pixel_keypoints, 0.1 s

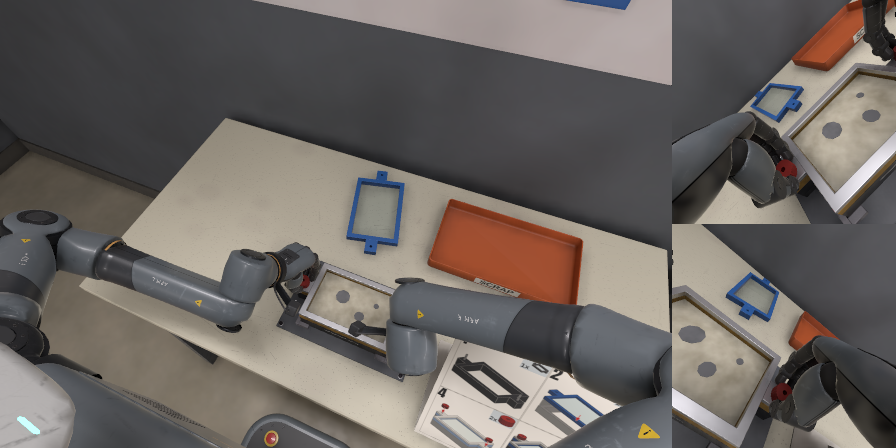R 144 200 771, 3 55 83, 41 -77 49, 20, tips 17 27 123, 25 64 125, 6 65 125, -14 43 56. L -69 124 829, 3 55 83, -57 70 -44, 20, tips 17 -27 123, 25 -63 124, 6 -64 124, -14 -43 56. Base. Camera 1699, -3 -55 -83

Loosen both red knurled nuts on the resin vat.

R577611499565659498573629501t500498500i500501500m500502500r500500500 L461542500460594498474570501t500501500i500498500m500498500r500500500 B500500500
